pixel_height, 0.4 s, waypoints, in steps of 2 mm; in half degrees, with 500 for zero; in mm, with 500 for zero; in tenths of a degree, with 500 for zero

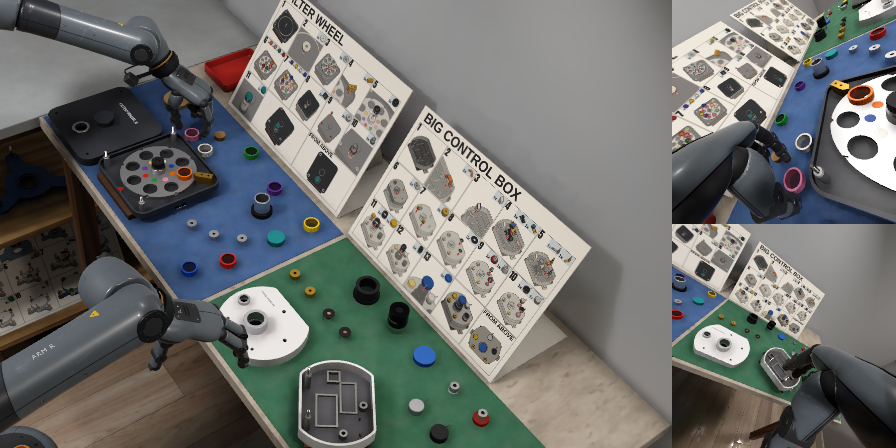R -115 1107 811, 0 100 0, 94 0 35, 96, tips 17 -13 122, 29 106 123, 6 107 125, -18 107 121. L -203 1288 1536, 0 100 0, -99 0 17, 25, tips 16 -18 124, 26 -75 125, 6 -43 75, -13 -40 67. Base. Camera 2180, 6 71 70, 100 -8 0

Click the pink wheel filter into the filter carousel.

R195352537 L191129440500500500499t500500500i499500500m500500500r500500500 B500500500
